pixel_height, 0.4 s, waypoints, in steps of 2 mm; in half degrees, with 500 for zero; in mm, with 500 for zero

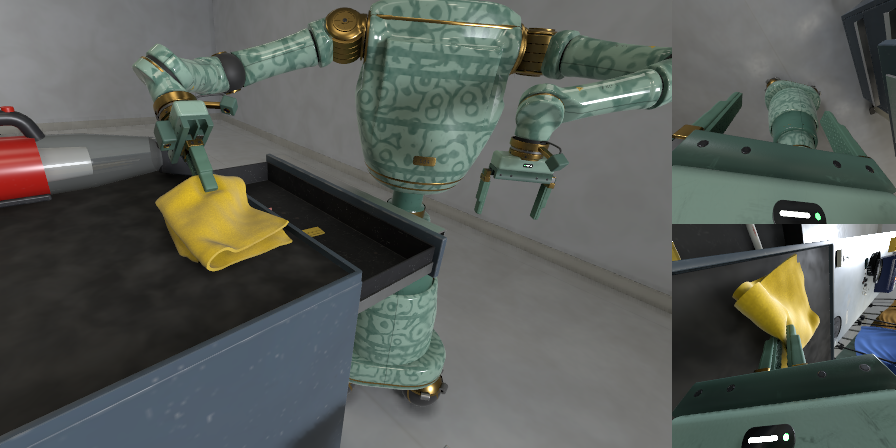R -188 215 527, 45 72 -53, 47 -70 -54, 9. L 391 288 690, 0 100 0, -100 0 6, 110. Camera 1241, 3 45 89, 100 -8 0

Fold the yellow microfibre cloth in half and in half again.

R198193499488500490496 L506209477
